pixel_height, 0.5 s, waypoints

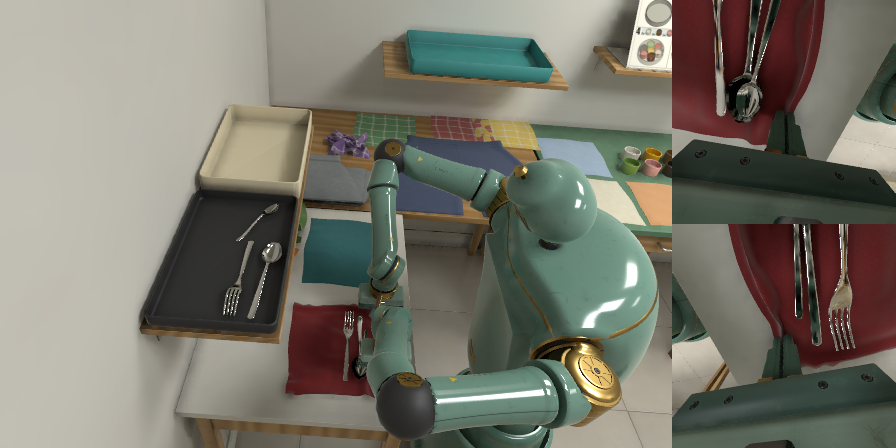R 163 1015 731, 0 100 0, -100 0 5, 2. L 161 1015 570, 0 100 0, 100 0 -4, 2. Base. Camera 1028, 4 68 73, 100 -5 0

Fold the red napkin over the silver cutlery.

R373311047500500491501 L375367047499500491501 B500500500
